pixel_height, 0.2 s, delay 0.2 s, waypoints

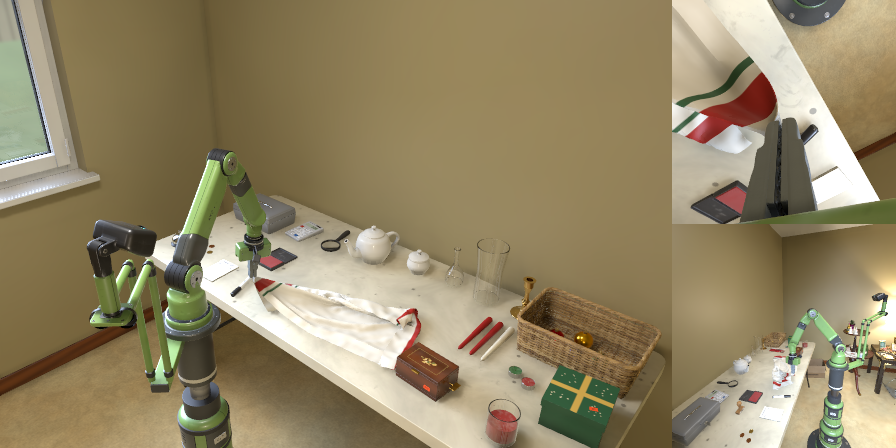R -284 1026 1610, -11 99 4, -87 -7 -49, 1. Camera 1153, 0 45 89, 100 0 0

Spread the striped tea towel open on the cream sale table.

R239293051509498519499
